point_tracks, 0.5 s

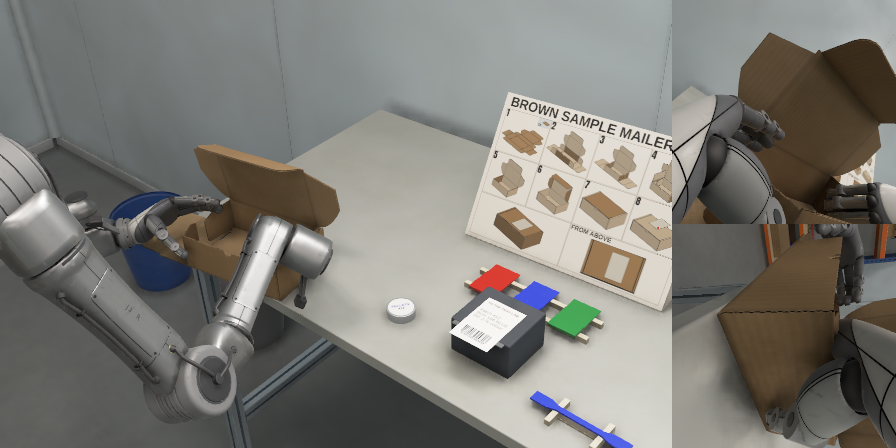R -53 74 1694, 45 19 87, -83 -28 49, 7, tips 17 41 133, 25 64 135, 6 64 135, -11 66 131. L -279 8 1739, 88 32 -34, -46 76 -47, 104, tips 8 13 132, 25 -114 134, 7 -115 135, -6 -116 130. Base. Camera 1846, -8 -82 -57
0: (277.6, 250.3, 1.589)
1: (313.8, 262.4, 1.688)
2: (302.8, 258.3, 1.701)
3: (0.017, 0.041, 0.133)
4: (0.025, 0.064, 0.135)
5: (0.006, 0.064, 0.135)
6: (-0.011, 0.066, 0.131)
10: (150.2, 208.3, 1.781)
11: (181.5, 250.4, 1.711)
12: (213.8, 204.2, 1.768)
13: (0.008, 0.013, 0.132)
14: (0.025, -0.114, 0.134)
15: (0.007, -0.115, 0.135)
16: (-0.006, -0.116, 0.130)
base: (0.000, 0.000, 0.000)

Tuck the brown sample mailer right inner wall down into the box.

0: (276.6, 253.5, 1.587)
1: (312.1, 261.7, 1.688)
2: (303.8, 258.7, 1.697)
3: (0.018, 0.055, 0.128)
4: (0.024, 0.056, 0.133)
5: (0.006, 0.058, 0.133)
6: (-0.011, 0.064, 0.131)
10: (152.1, 209.5, 1.785)
11: (183.1, 251.2, 1.714)
12: (215.6, 206.1, 1.773)
13: (0.009, 0.013, 0.132)
15: (0.006, -0.115, 0.135)
16: (-0.018, -0.115, 0.131)
